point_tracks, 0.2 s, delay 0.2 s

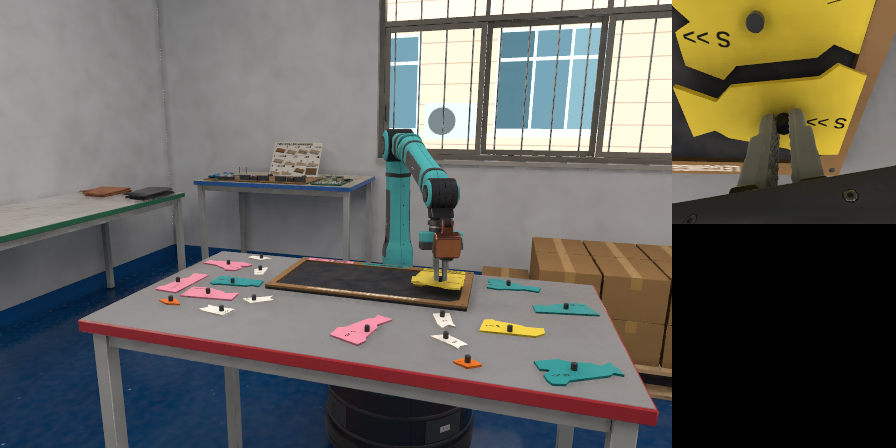R 283 141 1351, 0 100 4, 100 0 -2, 10. Base. Camera 477, 0 -98 -21
0: (439.7, 230.9, 1.346)
1: (433.8, 275.1, 1.352)
2: (445.1, 275.1, 1.351)
base: (0.000, 0.000, 0.000)

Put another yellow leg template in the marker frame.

0: (439.0, 234.3, 1.349)
1: (435.0, 278.5, 1.354)
2: (442.5, 278.4, 1.353)
